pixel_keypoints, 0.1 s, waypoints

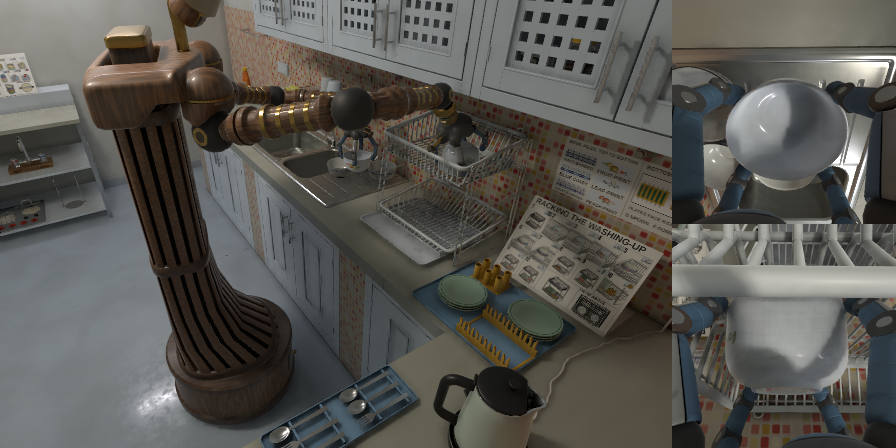R 466 -258 1481, 49 51 70, 10 -84 54, 141, tips 0 -96 178, 100 5 181, -1 64 179, -61 5 179. L 108 -336 2024, 3 85 52, -23 52 -82, 130, tips 0 77 179, 72 -1 179, 0 -72 179, -77 -1 179. Base. Camera 980, 0 -84 -54

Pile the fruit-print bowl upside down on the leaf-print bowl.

R613354487628417484623353491t500492501i509496499m501534499r467496500 L518355492517399491523385486t500484499i476500497m499524496r525502497 B500500500
